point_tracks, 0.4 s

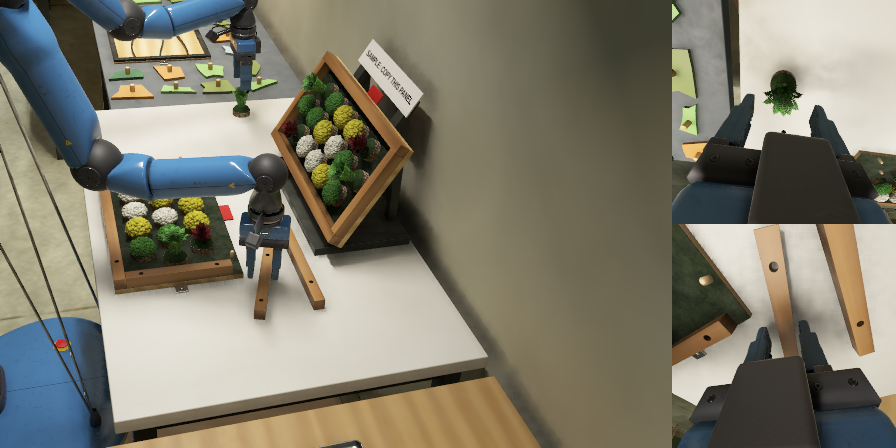R -144 93 1628, -8 83 55, 100 7 4, 38. L -254 -392 2223, -8 83 55, 30 54 -78, 74. Base. Camera 1027, 8 -83 -55
0: (264.7, 219.5, 1.562)
1: (247.8, 268.6, 1.627)
2: (277.1, 270.7, 1.629)
10: (241.9, 36.0, 2.157)
11: (245.1, 85.5, 2.186)
12: (237.7, 71.5, 2.260)
base: (0.000, 0.000, 0.000)

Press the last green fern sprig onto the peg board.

0: (265.2, 229.8, 1.574)
1: (250.6, 278.3, 1.640)
2: (275.3, 280.0, 1.642)
10: (241.9, 36.0, 2.157)
11: (245.0, 85.5, 2.186)
12: (237.6, 71.5, 2.260)
